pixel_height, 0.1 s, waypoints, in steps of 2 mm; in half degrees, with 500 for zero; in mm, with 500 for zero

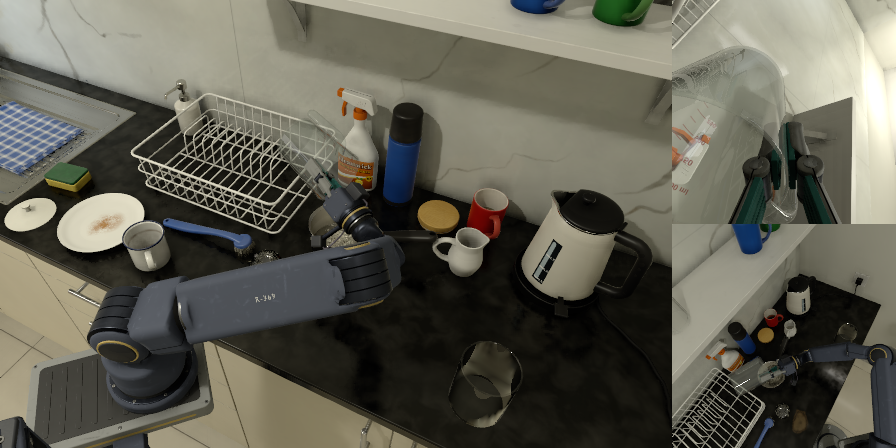R -39 625 767, -56 -22 80, -55 -62 -56, 3. Camera 1700, 0 72 70, 100 -1 0

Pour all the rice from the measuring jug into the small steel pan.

R307155546481500485497
